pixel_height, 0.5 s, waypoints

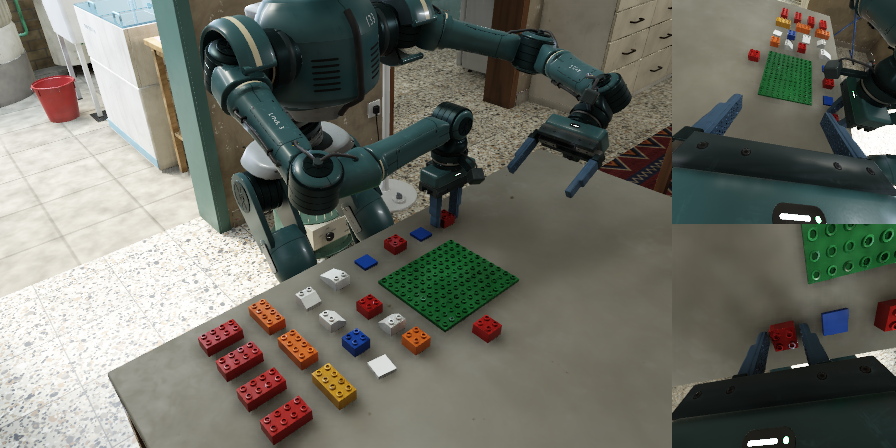R 197 609 917, 0 100 -1, -79 0 -62, 44. L 352 485 846, -67 53 -52, -61 0 79, 110. Base. Camera 626, -2 56 83, 100 4 0

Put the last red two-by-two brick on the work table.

R444202050500500500540 L541176141500500501500 B501500500
